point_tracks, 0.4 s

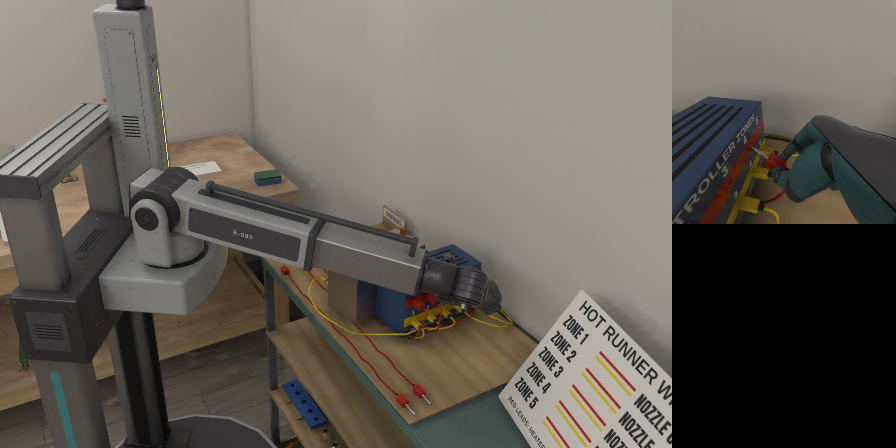R 320 186 1606, -26 45 86, 91 -18 37, 0, tips 16 40 120, 16 64 122, 7 33 70, -8 29 64, -17 31 56. Base. Camera 1884, 1 -88 -48
0: (491.1, 282.0, 1.503)
1: (464.6, 301.4, 1.602)
2: (471.6, 299.6, 1.610)
3: (0.016, 0.040, 0.120)
4: (0.016, 0.064, 0.122)
5: (0.007, 0.033, 0.070)
6: (-0.008, 0.029, 0.064)
7: (-0.017, 0.031, 0.056)
base: (0.000, 0.000, 0.000)

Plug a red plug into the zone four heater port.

0: (489.3, 278.2, 1.509)
1: (464.0, 301.4, 1.604)
2: (470.7, 299.2, 1.612)
3: (0.021, 0.071, 0.101)
4: (0.024, 0.023, 0.101)
5: (0.007, 0.033, 0.069)
6: (-0.008, 0.028, 0.063)
7: (-0.017, 0.031, 0.058)
